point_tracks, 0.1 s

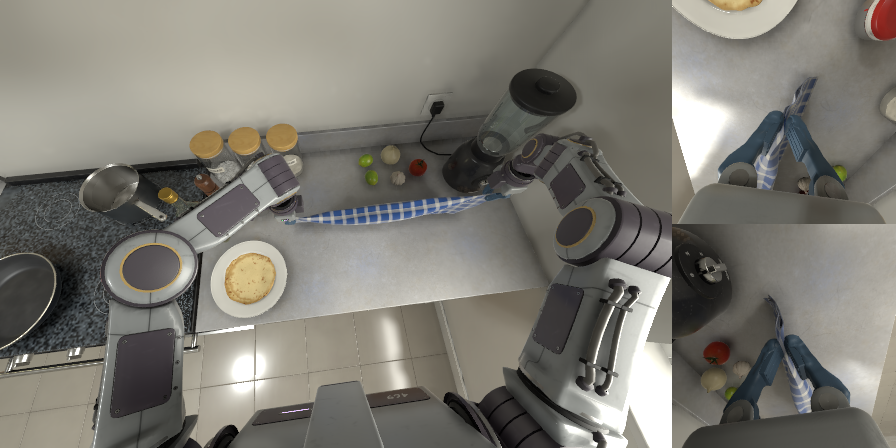R 429 -84 624, 0 36 93, 11 93 -36, 2. L -125 -17 619, 0 36 93, -11 -93 36, 2. Base. Head -7 69. Camera 1656, 0 -36 -93
0: (522.5, 167.6, 0.512)
1: (487.4, 189.5, 0.628)
2: (490.3, 196.6, 0.620)
10: (279.7, 196.7, 0.507)
11: (289.5, 213.3, 0.623)
12: (289.8, 220.7, 0.615)
base: (0.000, 0.000, 0.000)
head: (-0.120, 1.200)

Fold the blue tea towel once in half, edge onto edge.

0: (524.3, 190.8, 0.511)
1: (488.3, 206.0, 0.629)
2: (491.1, 214.1, 0.622)
10: (279.1, 218.8, 0.493)
11: (289.3, 229.7, 0.610)
12: (289.7, 236.8, 0.604)
